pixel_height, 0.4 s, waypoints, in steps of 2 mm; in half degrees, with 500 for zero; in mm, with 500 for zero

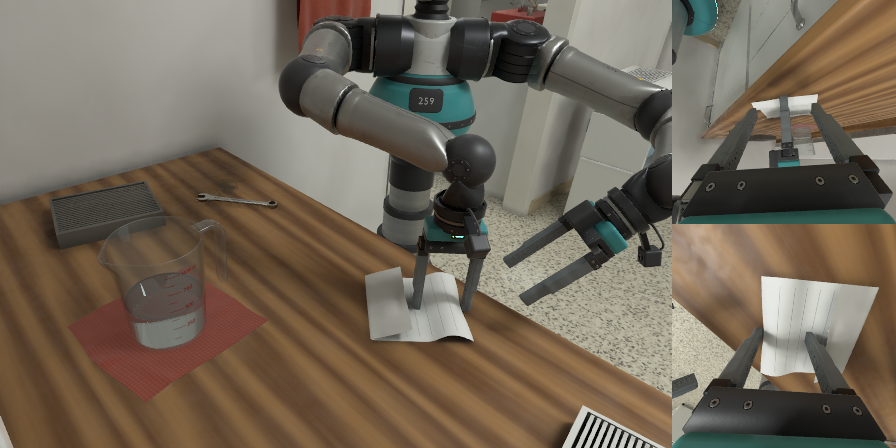R 173 478 594, -1 100 1, -100 -1 1, 63. L 281 426 589, -71 70 3, -4 0 -100, 80. Camera 1390, 1 51 86, 100 -3 0

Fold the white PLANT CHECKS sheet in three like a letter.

R437302454500500500497 L520276482
